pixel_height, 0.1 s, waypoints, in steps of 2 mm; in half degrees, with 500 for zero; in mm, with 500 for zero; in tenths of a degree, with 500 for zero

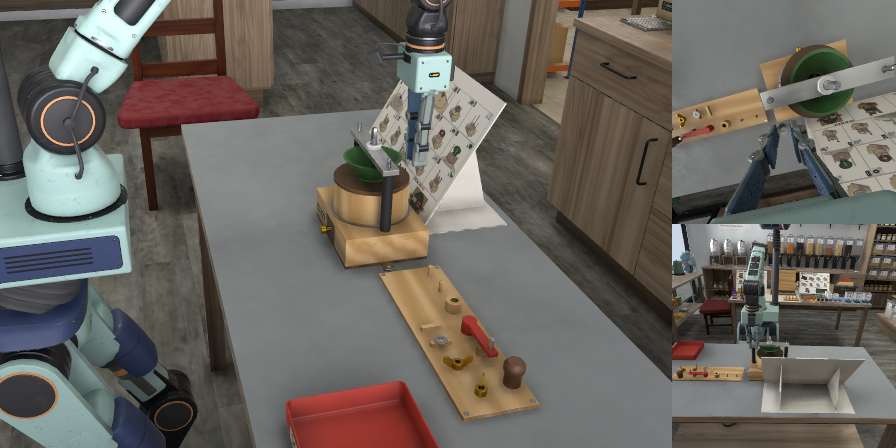R 152 510 1173, 0 100 -1, -27 0 96, 21. Base. Camera 1521, 1 49 87, 100 -2 0

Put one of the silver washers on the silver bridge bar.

R401119521500500500494 B500499500
